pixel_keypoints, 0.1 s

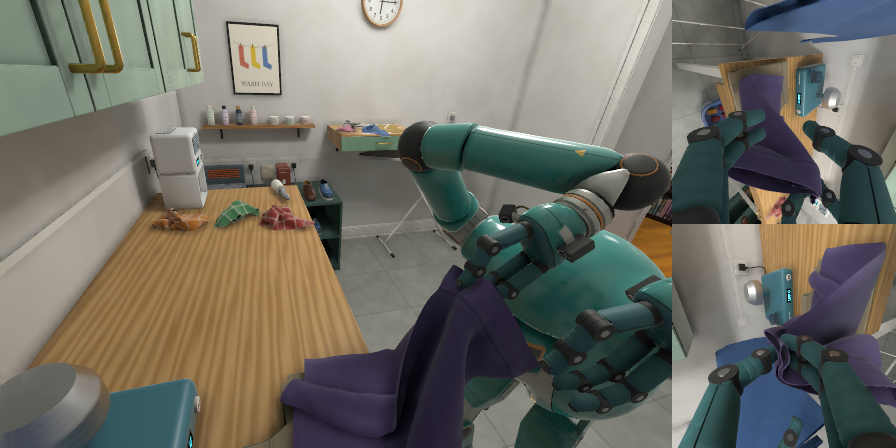R 175 77 390, -83 56 3, 49 71 50, 0, tips 0 -11 145, 12 4 147, -12 4 146. L 234 153 305, -78 59 20, -62 -67 -41, 41, tips 0 30 145, 12 -28 146, -12 -28 146. Base. Camera 1433, 3 -90 -44

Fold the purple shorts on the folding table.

R712511500631580500635595500t500528483i500478487m500480488 L846630500720706504737744497t500500500i500499500m500500500 B500500500
